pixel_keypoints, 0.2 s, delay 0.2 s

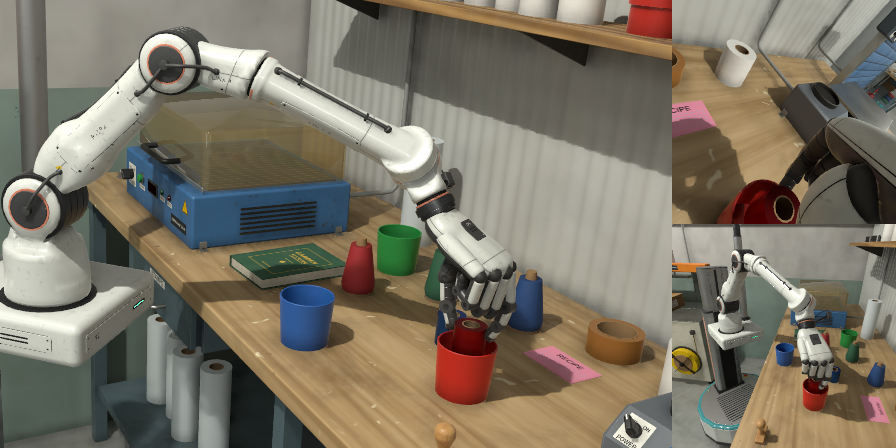R 223 164 1441, -8 95 31, 84 23 -49, 28, tips 20 32 176, 21 99 178, 9 64 89, -14 61 79, -31 60 72. Camera 715, 8 -95 -31

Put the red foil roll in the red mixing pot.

R642561505624658503642667508t503526494i504476493m500500501r500500500l501499500
